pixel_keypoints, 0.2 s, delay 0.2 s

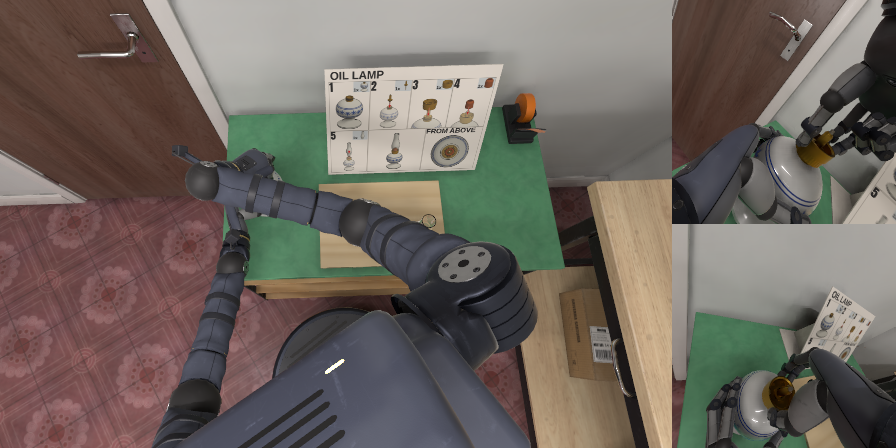R -194 -114 951, 0 28 96, 61 -76 22, 42, tips 16 18 124, 24 75 125, 6 75 125, -10 43 56, -22 42 51. L -199 -91 1016, 62 -63 46, 76 62 -19, 96, tips 16 17 119, 22 -106 124, 4 -107 124, -12 -106 122, -28 -104 103. Base. Camera 1753, 0 -29 -96

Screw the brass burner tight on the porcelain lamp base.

R409396503412447501428413504t500495500i500506500m500506500r500500500l500500500 L388489501438466502408428500t498495502i499510503m500503500r500500500l500499499 B500500500
